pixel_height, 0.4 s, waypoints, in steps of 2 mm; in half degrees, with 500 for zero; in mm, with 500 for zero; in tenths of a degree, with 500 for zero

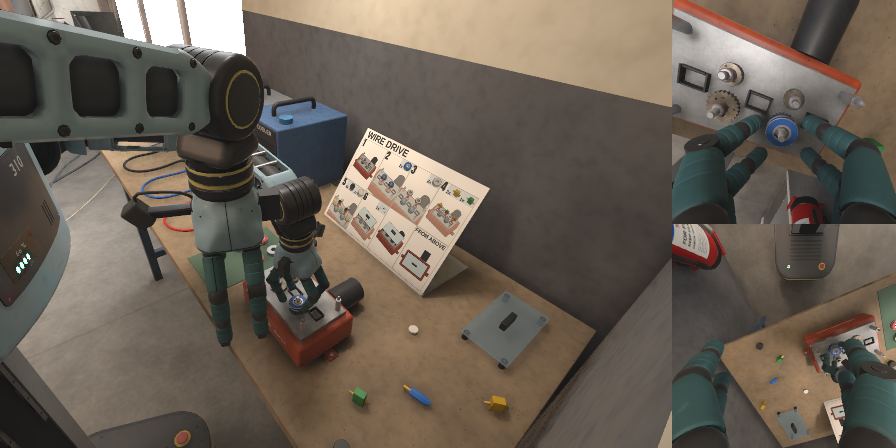R -99 305 291, 0 100 0, -30 0 96, 112, tips 19 -66 131, 19 66 131, -19 66 131, -19 -66 131. L -44 521 475, 3 100 0, 88 -2 -47, 38, tips 19 25 131, 19 -28 132, -19 -25 131, -19 25 131. Base. Camera 1456, 3 58 81, 100 -6 0

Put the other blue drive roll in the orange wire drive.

R237284575 L281263492500495501497t500500500i500503499m500500500r500500501
